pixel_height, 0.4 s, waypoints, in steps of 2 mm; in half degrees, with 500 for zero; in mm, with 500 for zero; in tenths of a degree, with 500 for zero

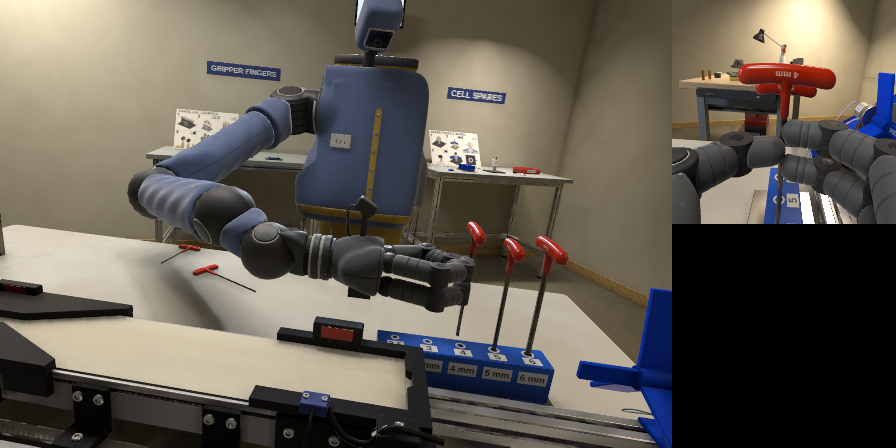R 186 179 493, 99 0 -11, -11 0 -99, 0, tips 0 -11 158, 15 8 160, -15 8 160. Base. Camera 1087, 2 25 97, 100 -8 0

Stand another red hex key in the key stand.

R470280450t500505497i500496498m500497498 B500500500
